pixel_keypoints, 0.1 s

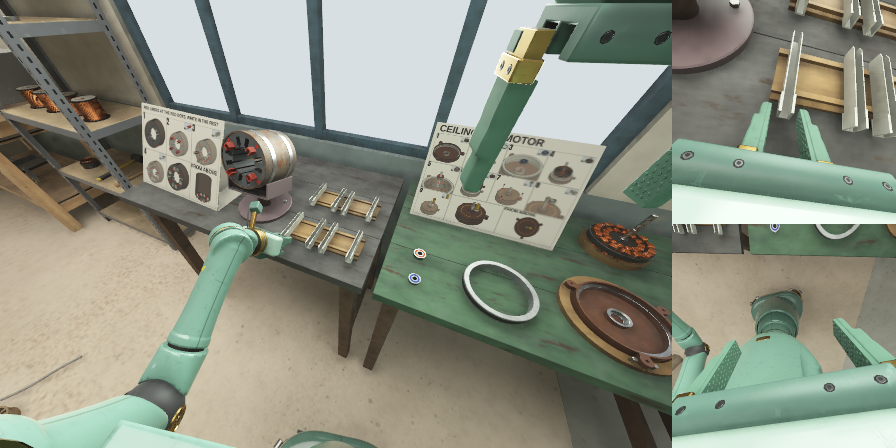R 167 -33 166, 0 71 70, 99 11 -12, 110. L -161 43 673, 30 0 95, 92 28 -29, 30. Base. Camera 530, 0 -71 -70

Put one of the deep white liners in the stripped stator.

R902087498 L422526509453526507439518507 B500500500
